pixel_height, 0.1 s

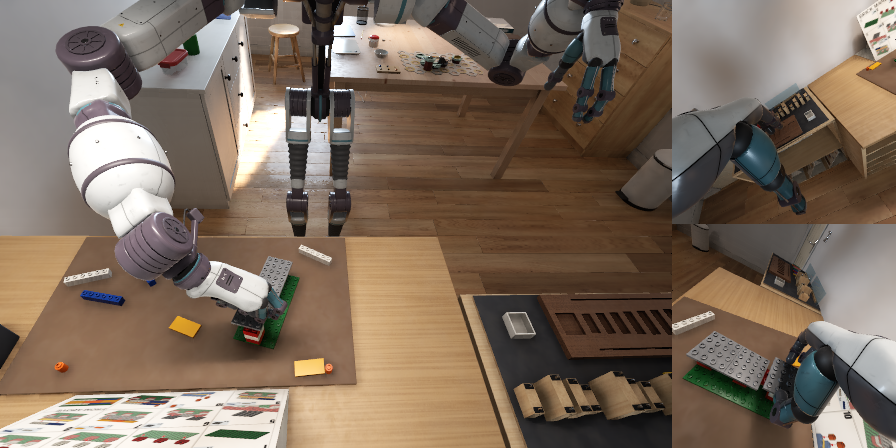R -137 641 319, 1 100 5, 97 0 -24, 33, tips 23 21 138, 24 95 139, 9 55 82. L 553 337 721, 0 100 0, -6 0 100, 119, tips 21 13 152, 30 -130 154, 6 -130 154. Base. Camera 748, 4 74 67, 100 -6 0

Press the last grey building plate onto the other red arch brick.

R253313095500500500484t500504499i501495499m500500501 L564097411500500500500 B500500500
